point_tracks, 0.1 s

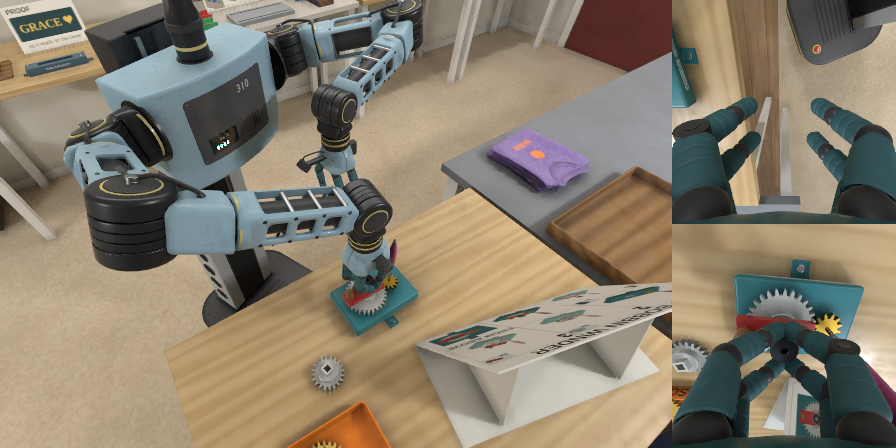R 62 113 711, 9 63 77, 78 -52 34, 0, tips 19 -5 131, 19 6 131, -19 6 131, -19 -5 130. L 3 -78 833, 3 66 75, -53 -63 57, 46, tips 19 31 131, 19 -31 131, -19 -31 131, -19 31 131. Base. Camera 1531, -3 -66 -75
0: (364.7, 244.4, 0.619)
1: (362.2, 282.0, 0.708)
2: (369.7, 276.3, 0.715)
3: (0.019, -0.005, 0.131)
4: (0.019, 0.006, 0.131)
5: (-0.019, 0.006, 0.131)
6: (-0.019, -0.005, 0.130)
10: (335.0, 148.3, 0.742)
11: (329.0, 182.0, 0.852)
12: (344.0, 198.1, 0.814)
13: (0.019, 0.031, 0.131)
14: (0.019, -0.031, 0.131)
15: (-0.019, -0.031, 0.131)
16: (-0.019, 0.031, 0.131)
base: (0.000, 0.000, 0.000)

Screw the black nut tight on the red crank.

0: (364.3, 244.0, 0.617)
1: (363.6, 282.4, 0.705)
2: (368.7, 274.9, 0.715)
3: (0.019, -0.005, 0.130)
4: (0.019, 0.003, 0.129)
5: (-0.019, 0.004, 0.129)
6: (-0.019, -0.004, 0.129)
10: (334.9, 148.4, 0.742)
11: (329.0, 182.1, 0.851)
12: (344.0, 198.2, 0.814)
13: (0.019, 0.032, 0.131)
14: (0.019, -0.032, 0.131)
